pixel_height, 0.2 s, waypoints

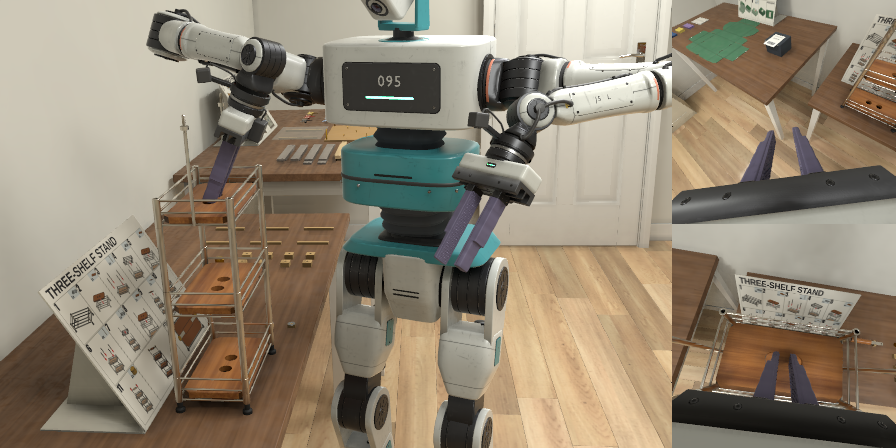R -233 352 1288, -42 91 5, 11 -1 99, 18. L 162 408 1066, -52 77 -38, -60 0 80, 32. Base. Camera 729, -1 31 95, 100 4 0

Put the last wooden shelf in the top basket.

R212193377500500500512 L452257321 B500500500
